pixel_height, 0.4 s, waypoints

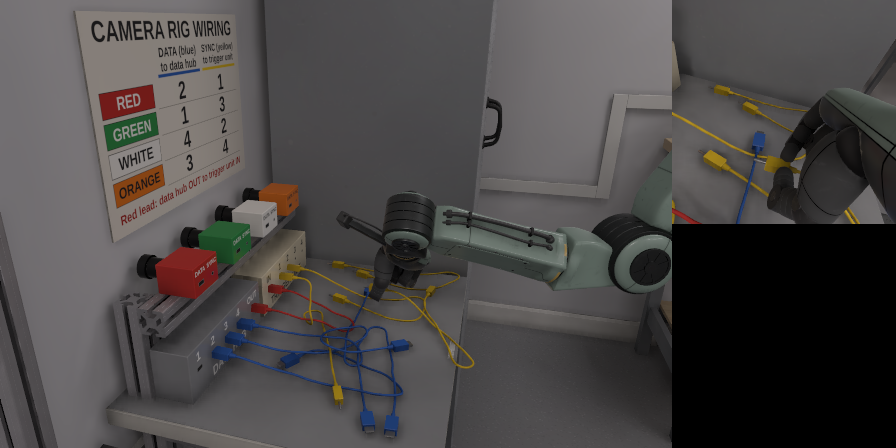R 83 473 877, -27 94 20, 47 -6 88, 0, tips 22 41 128, 25 68 130, 8 54 76, -13 51 67. Camera 512, 0 36 93, 100 0 0

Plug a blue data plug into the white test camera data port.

R390305011502494501501t501510495i502490495m500500500r500499501
